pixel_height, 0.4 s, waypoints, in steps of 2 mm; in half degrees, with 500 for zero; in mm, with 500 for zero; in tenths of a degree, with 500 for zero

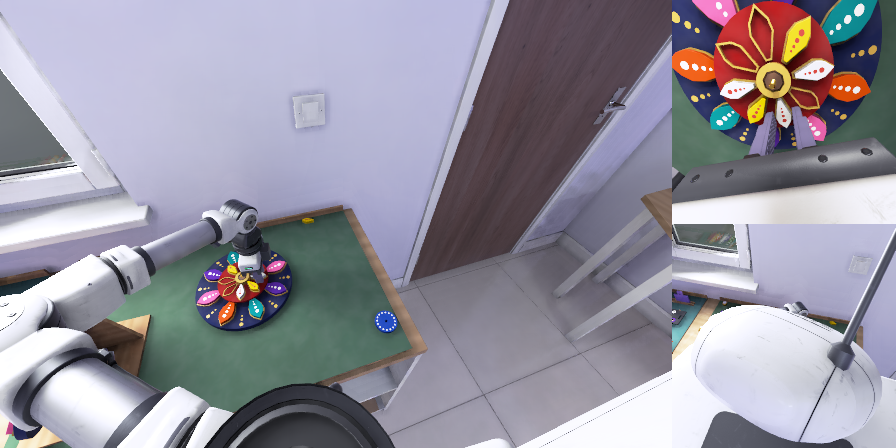R -216 625 425, 0 100 0, -14 0 99, 24. Base. Camera 1437, 0 71 71, 100 0 0

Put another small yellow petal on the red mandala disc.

R265257421504520500532 B500500500
